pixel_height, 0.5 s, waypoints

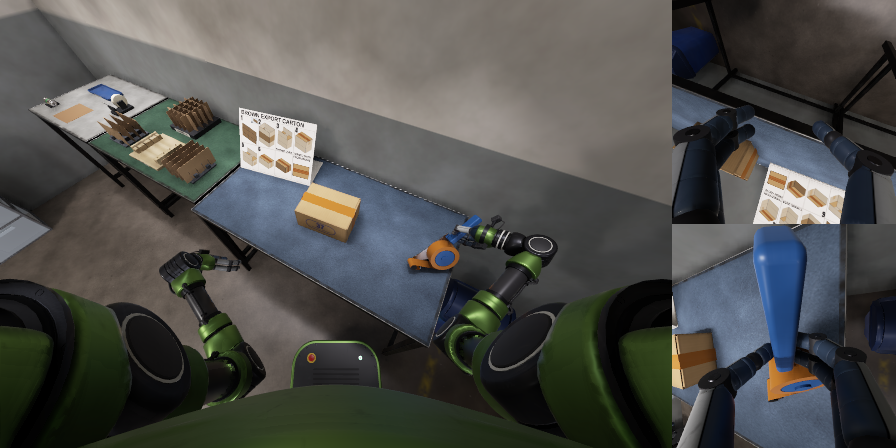R 459 726 416, -21 84 51, 81 44 -39, 16, tips 0 -18 145, 12 16 146, -12 16 147. L -420 827 355, 44 83 35, -86 28 42, 64, tips 0 41 145, 12 -40 147, -12 -40 147. Base. Head 0 57. Camera 889, 0 84 54, 100 0 0

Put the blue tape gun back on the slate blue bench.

R446231103471499502485t500521491i500482493m500482491 L229261061500500500501t500500500i500500500m500500500 B500500500 E501500
